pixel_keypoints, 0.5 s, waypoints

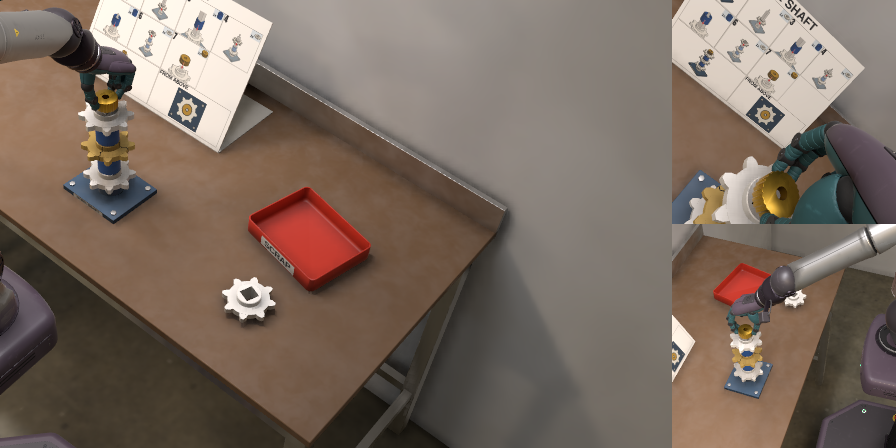R -419 -231 1606, -14 67 72, 53 -56 63, 35, tips 16 21 124, 25 71 125, 6 72 125, -10 43 56, -22 42 51. Camera 1320, 15 -67 -73

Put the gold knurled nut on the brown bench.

R267224496263312499278297493t502533489i497482495m499483494r500500500l501500501
